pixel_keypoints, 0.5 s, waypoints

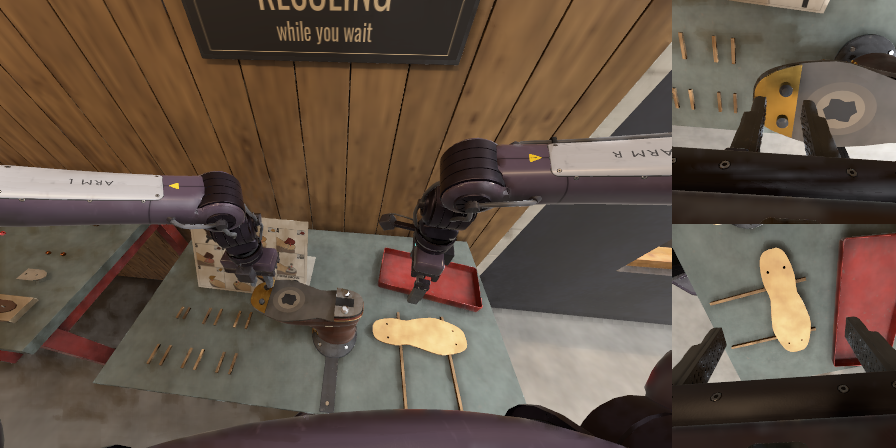R 179 115 509, 0 68 73, 27 -71 65, 110. L -189 147 570, 0 68 74, 100 7 -6, 32. Base. Camera 801, 0 -68 -74

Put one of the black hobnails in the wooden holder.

R593525500 L417554556439592547420589547 B500500500
